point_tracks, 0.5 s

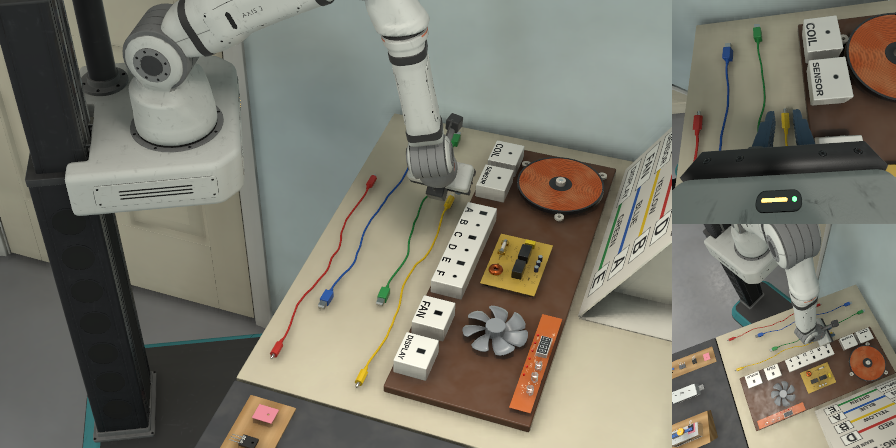R 212 -71 2099, 24 19 95, 93 23 -28, 25. Base. Camera 1399, -4 -75 -66
0: (438.5, 169.9, 1.985)
1: (437.0, 182.2, 2.105)
2: (459.8, 187.6, 2.092)
base: (0.000, 0.000, 0.000)

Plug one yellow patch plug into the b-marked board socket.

0: (434.4, 191.3, 2.005)
1: (436.1, 196.3, 2.126)
2: (458.7, 201.4, 2.113)
